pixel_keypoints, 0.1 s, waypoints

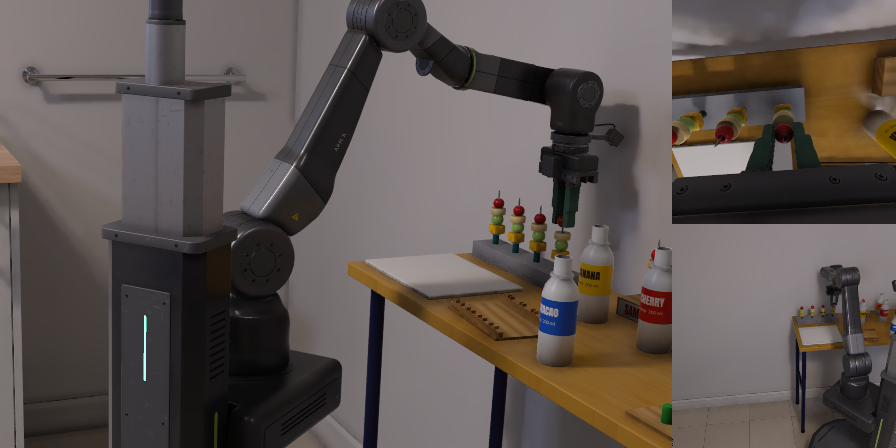R 400 -9 1949, -4 97 22, 41 22 -89, 20. Base. Camera 1352, 4 -97 -22

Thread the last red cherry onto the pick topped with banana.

R731398501719495500731501502 B501500500
